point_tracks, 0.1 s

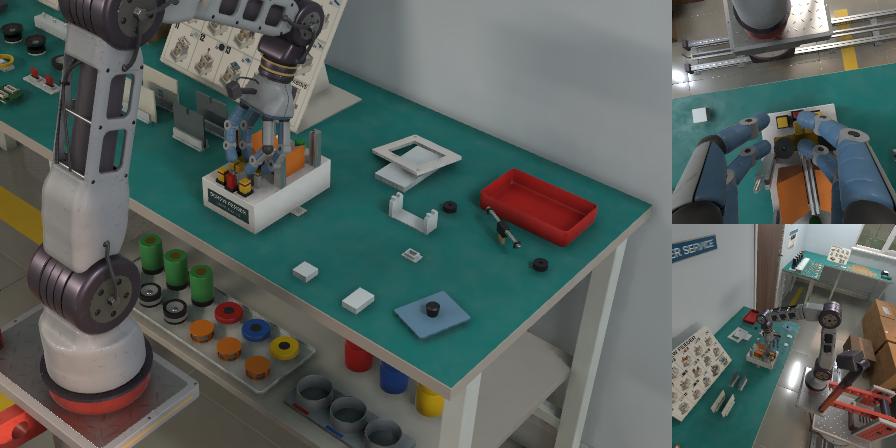R -145 -108 1786, -30 89 35, -66 -46 59, 29, tips 18 -23 147, 18 23 147, -18 23 146, -18 -24 146. Base. Camera 1100, 2 -80 -59
0: (269.0, 92.6, 1.745)
1: (258.1, 165.3, 1.772)
2: (240.1, 152.9, 1.801)
3: (0.018, -0.023, 0.147)
4: (0.018, 0.023, 0.147)
5: (-0.018, 0.023, 0.146)
6: (-0.018, -0.024, 0.146)
base: (0.000, 0.000, 0.000)

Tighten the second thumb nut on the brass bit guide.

0: (269.2, 92.7, 1.745)
1: (257.7, 165.0, 1.773)
2: (240.5, 153.1, 1.801)
3: (0.018, -0.021, 0.147)
4: (0.018, 0.021, 0.147)
5: (-0.018, 0.022, 0.146)
6: (-0.018, -0.023, 0.146)
